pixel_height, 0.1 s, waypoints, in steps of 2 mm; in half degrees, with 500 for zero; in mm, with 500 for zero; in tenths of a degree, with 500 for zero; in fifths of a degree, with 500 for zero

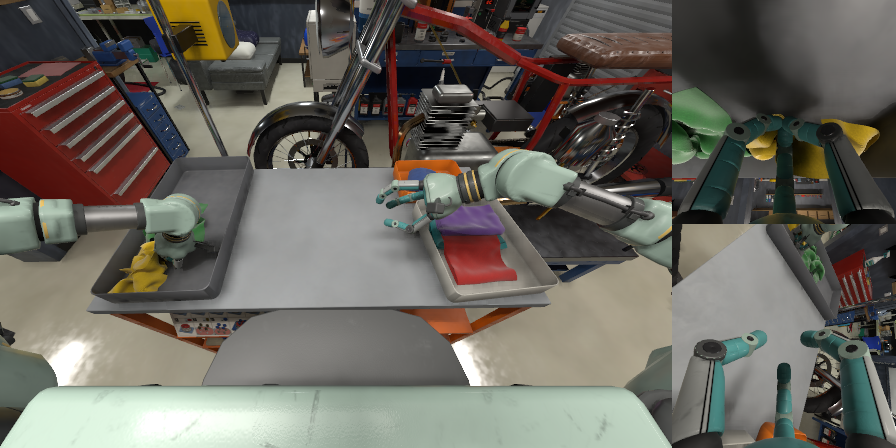R 120 385 344, -79 58 19, -8 -41 91, 44, tips 0 -31 146, 26 15 146, -26 15 146. L -475 584 326, -52 85 1, 41 26 -87, 0, tips 0 6 146, 8 -6 147, -7 -2 145. Base. Head 0 52. Camera 1485, 0 79 61, 100 0 0

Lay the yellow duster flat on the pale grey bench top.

R387208550500500500501t500500500i500500500m500500500 L172256455501500501500t500497498i495505496m505501498 B500501500 E500500
